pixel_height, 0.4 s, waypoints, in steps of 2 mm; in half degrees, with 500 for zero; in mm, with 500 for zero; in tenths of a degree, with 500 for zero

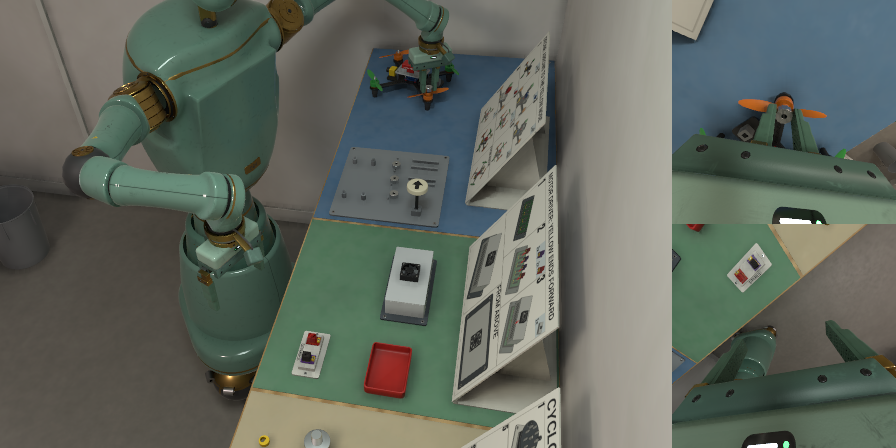R -224 939 857, 0 100 0, -60 0 -80, 110. L 216 1078 1715, 0 100 0, -97 0 -26, 22. Base. Camera 2006, -3 68 73, 100 4 0

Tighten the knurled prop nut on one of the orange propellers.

R236282533 L428086464500513500497 B500500500
